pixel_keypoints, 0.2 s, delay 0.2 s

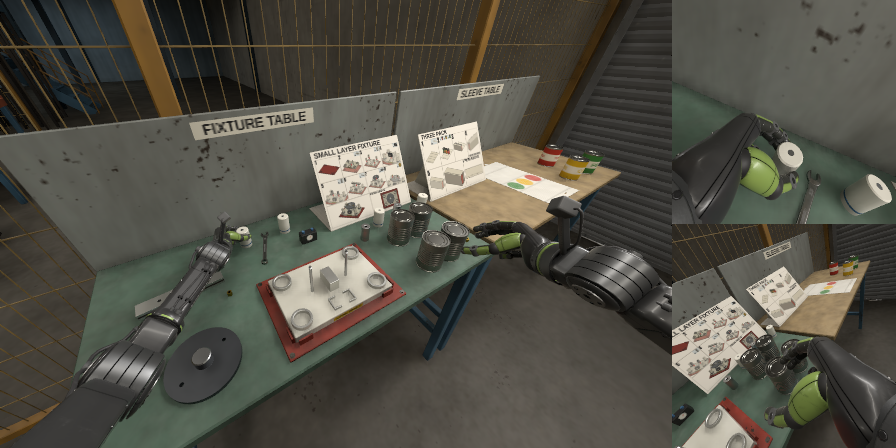R 303 36 530, -60 13 79, 67 -45 59, 65, tips 15 7 124, 23 86 125, 6 87 126, -10 40 66, -21 39 60. L -322 35 841, 42 -3 91, 87 30 -39, 33, tips 15 -23 124, 24 -70 125, 6 -72 125, -10 -40 61, -21 -40 55. Base. Camera 582, 0 -80 -60

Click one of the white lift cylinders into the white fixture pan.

R706516500631537504643511496t500500500i500500500m500500500r500500500l500500500 L373502470408503477400498470t501482495i499512497m500506498r500499496l500499497 B500500500
